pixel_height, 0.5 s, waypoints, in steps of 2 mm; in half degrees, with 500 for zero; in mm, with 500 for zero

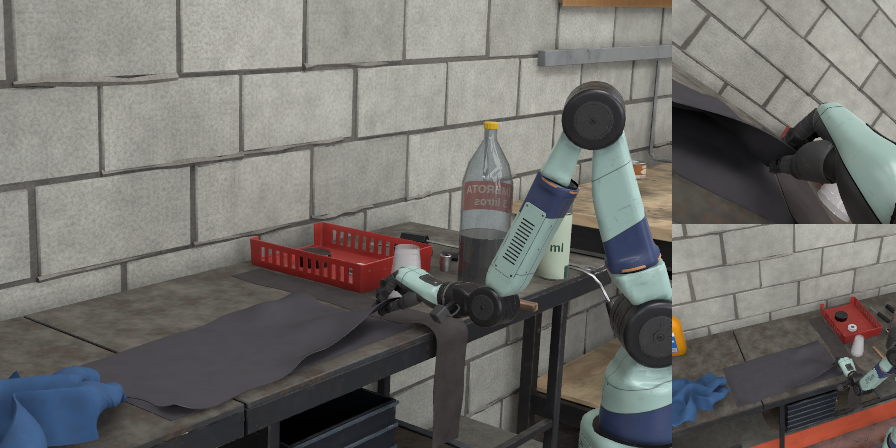R 104 583 1890, -59 65 48, -51 -76 41, 0, tips 16 40 126, 25 53 126, 6 54 127, -10 43 56, -22 42 51. Camera 1524, 1 22 98, 100 -2 0

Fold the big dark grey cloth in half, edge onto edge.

R387310466498502498500t504544478i494479490m499480487r500500500l501500501
